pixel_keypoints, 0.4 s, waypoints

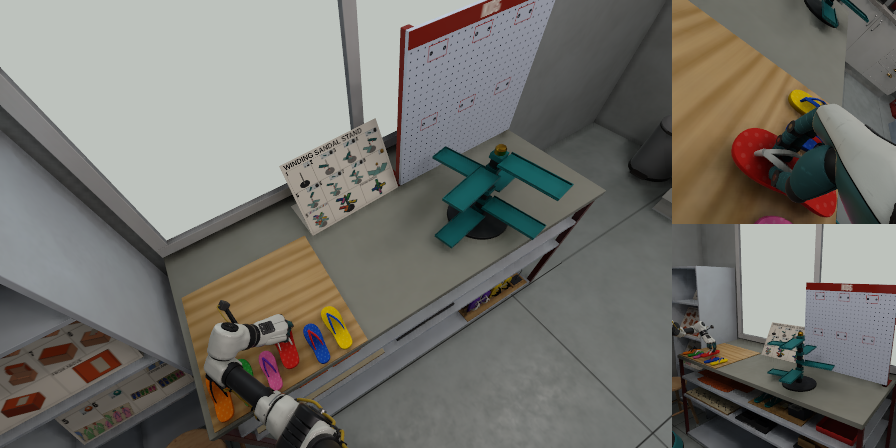R -175 333 992, 8 54 84, 86 -46 21, 11, tips 16 32 123, 23 56 124, 6 59 124, -9 40 62, -21 39 56. Base. Camera 1025, -12 -60 -79

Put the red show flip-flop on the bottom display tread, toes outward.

R436634450444658454449650454t500511497i499495498m499495498r499500496l500501496 B500500500
